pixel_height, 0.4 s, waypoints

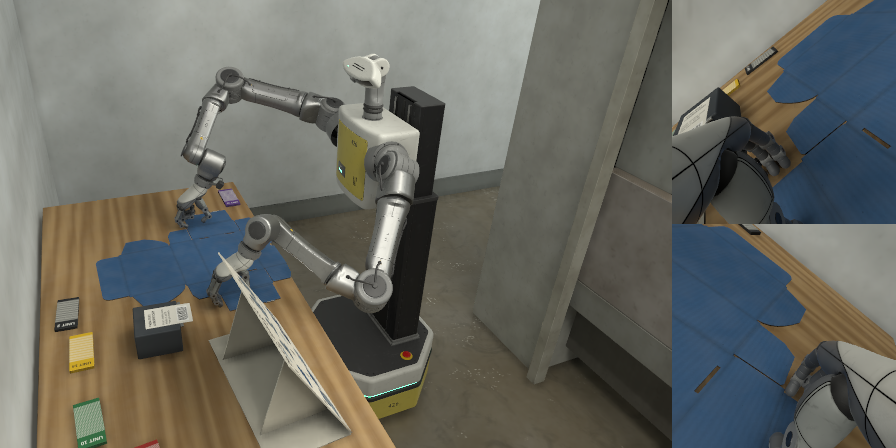R -443 1000 1682, 13 99 6, -90 14 -41, 28, tips 15 20 122, 16 82 124, 7 47 80, -11 43 71. L -250 990 1281, 8 100 4, 93 -9 36, 59, tips 12 -13 134, 25 -88 135, 6 -89 135, -11 -90 132. Base. Camera 1009, 2 50 87, 100 -5 0

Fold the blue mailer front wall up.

R194224008500500500499t500501500i500499499m500500500r500500500 L231293019500500500500t500500500i500500500m500500500r500500500 B484500500
